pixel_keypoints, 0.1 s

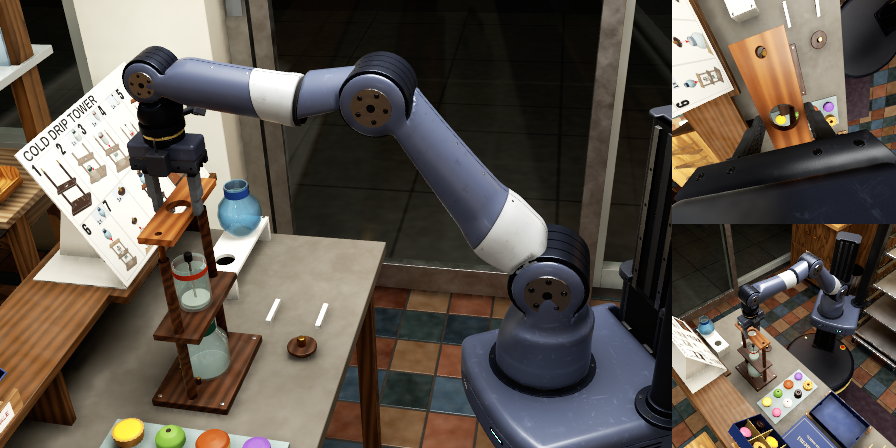R -254 -30 1349, 6 84 54, 97 7 -23, 57. Base. Camera 1031, -7 -84 -53

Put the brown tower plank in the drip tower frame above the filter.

R329372501323470500362474502 B500500500
